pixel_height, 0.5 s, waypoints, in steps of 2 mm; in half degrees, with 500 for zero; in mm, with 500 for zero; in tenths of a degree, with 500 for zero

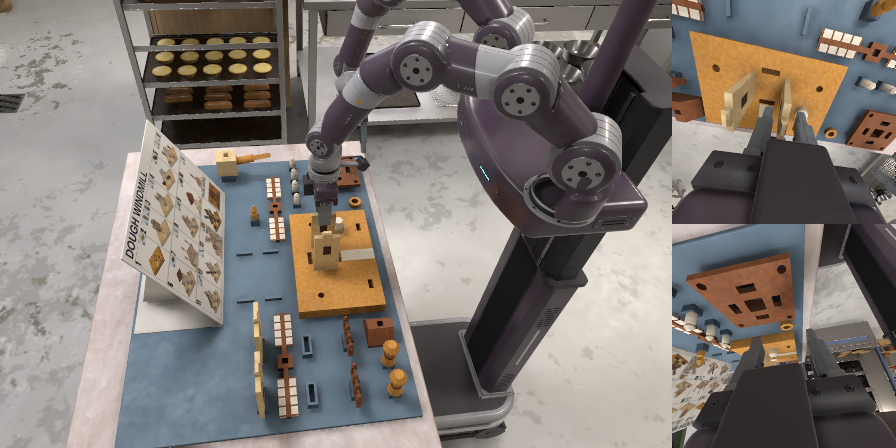R 82 903 1094, 8 81 -58, 99 0 13, 61. L 9 857 801, 1 100 0, -15 0 99, 32. Base. Camera 1914, 3 74 67, 100 -5 0

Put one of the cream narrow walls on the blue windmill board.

R350148506500500500489 L322213527500501500468 B500500500
